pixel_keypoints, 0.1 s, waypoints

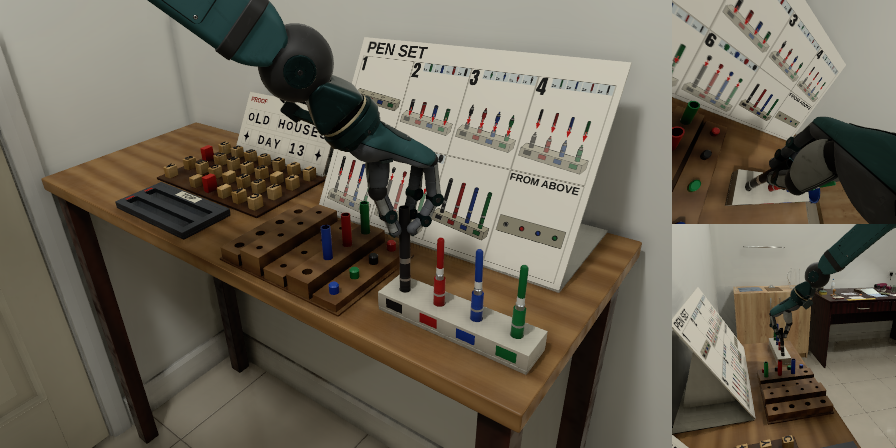R 84 -1 689, 11 92 39, 95 -21 24, 2, tips 17 34 125, 25 51 126, 6 52 124. Camera 1257, -7 -87 -48

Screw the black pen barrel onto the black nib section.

R596355497574500500588500499t502517494i496490496m500494497
